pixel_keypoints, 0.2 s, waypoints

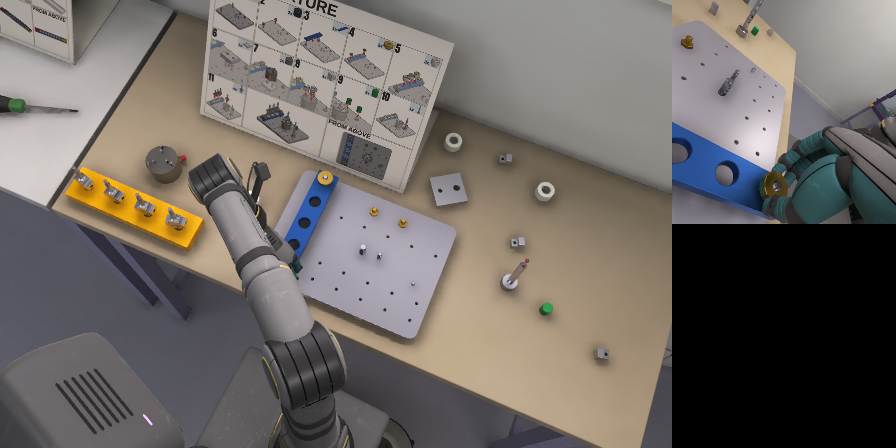R -90 68 1122, -1 37 93, 72 65 -25, 18, tips 10 24 104, 19 55 105, 4 54 105. Base. Camera 1126, 1 -38 -93

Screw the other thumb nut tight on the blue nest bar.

R440520499441550498449566500t514539478i498475488m500487494 B500500500
